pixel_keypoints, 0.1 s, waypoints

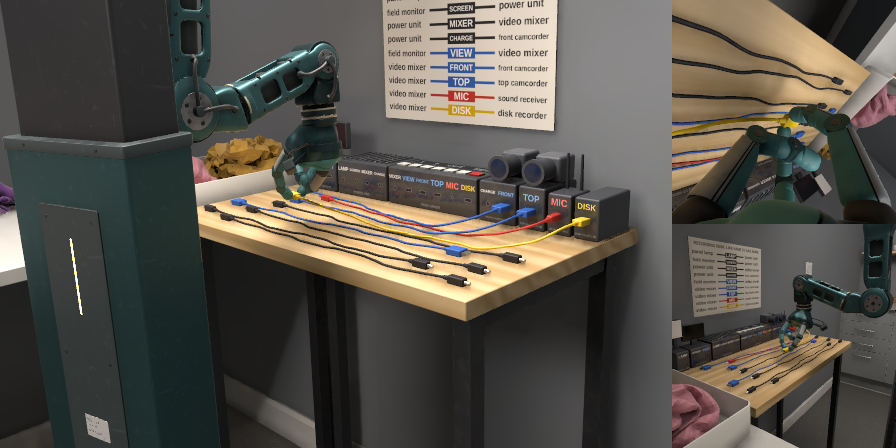R -68 -53 1346, -29 69 66, -50 -70 51, 25, tips 0 30 106, 14 8 152, -14 8 152. Base. Camera 355, -5 -97 -26

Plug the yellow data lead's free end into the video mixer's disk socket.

R481385436473478442469460440t500500500i491494495m508495496 B500500501
